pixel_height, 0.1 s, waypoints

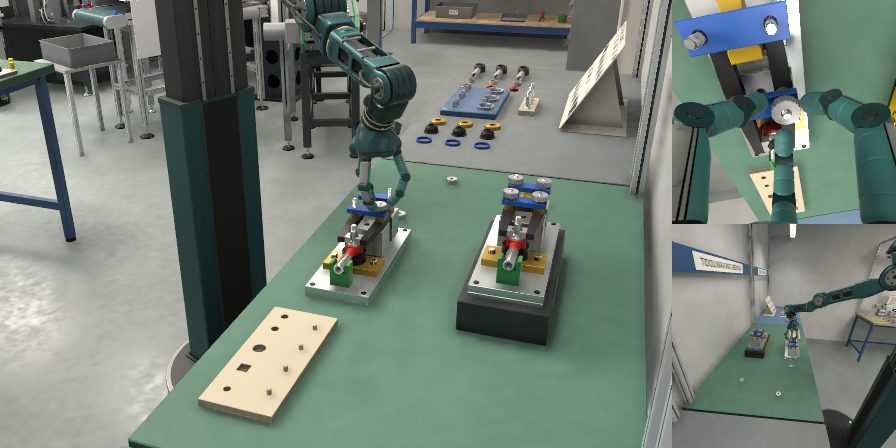R 73 565 1298, 6 99 -8, 51 -10 -86, 34, tips 0 -26 153, 22 13 152, -22 12 153. Base. Camera 699, -1 43 90, 100 2 0

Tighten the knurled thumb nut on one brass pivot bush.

R377199133500424508499t500500500i499500500m500500500 B500500500
